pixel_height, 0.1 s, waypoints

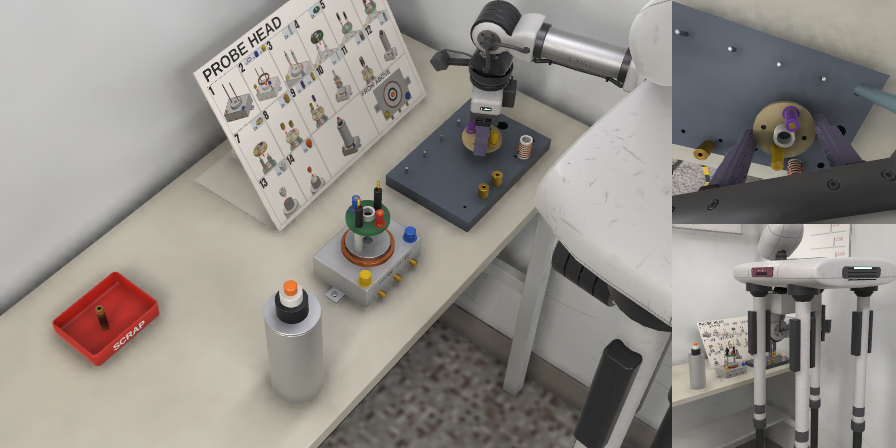R 232 1194 1236, 0 100 0, 17 0 99, 66. Base. Camera 1258, -1 76 65, 100 1 0

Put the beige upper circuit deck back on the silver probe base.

R473120108500500500493 B501500500
